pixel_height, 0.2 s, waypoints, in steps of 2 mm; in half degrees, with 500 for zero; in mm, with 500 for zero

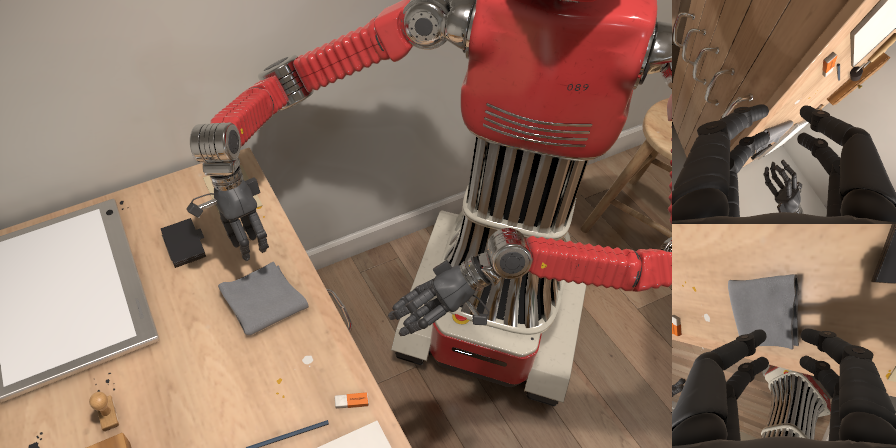R -225 1064 855, 14 96 -24, -48 28 83, 38, tips 19 -27 146, 18 27 146, -18 27 147, -18 -27 146. L 78 1106 698, -80 56 -20, -23 -61 -76, 34, tips 18 25 147, 18 -25 147, -18 -25 147, -18 25 146. Camera 1793, -3 76 65, 100 4 0

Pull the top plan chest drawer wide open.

R248243365500500500501t500500500i500500500m500501500r500500500 L396311337486512496499i500500501m500500500r500500500
